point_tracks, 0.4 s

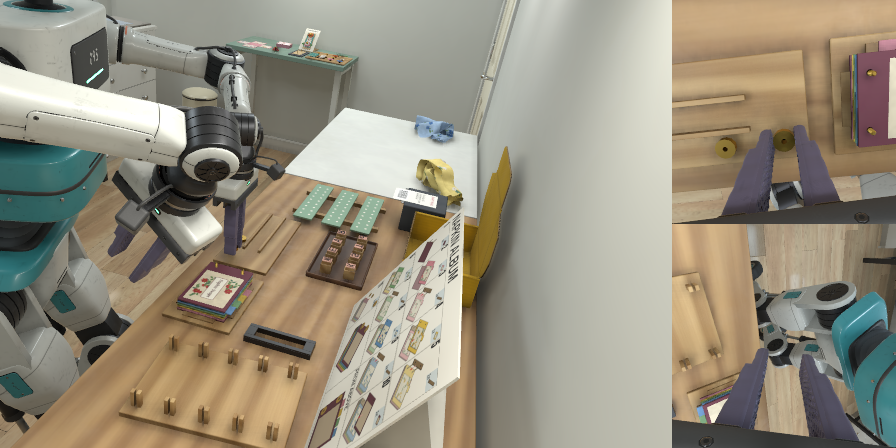R -278 48 688, -58 50 64, -64 -77 2, 34. L -220 45 1090, -14 87 47, -20 44 -88, 22. Base. Camera 620, 14 -87 -47
0: (160.6, 213.1, 0.610)
1: (141.3, 274.2, 0.687)
2: (115.9, 243.5, 0.688)
10: (235.2, 193.6, 1.034)
11: (228.4, 248.9, 1.072)
12: (235.9, 239.6, 1.109)
base: (0.000, 0.000, 0.000)

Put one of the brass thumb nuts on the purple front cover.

0: (160.8, 213.3, 0.610)
1: (141.5, 274.4, 0.687)
2: (116.1, 243.6, 0.688)
10: (238.7, 179.5, 1.002)
11: (234.8, 236.3, 1.044)
12: (235.7, 228.3, 1.073)
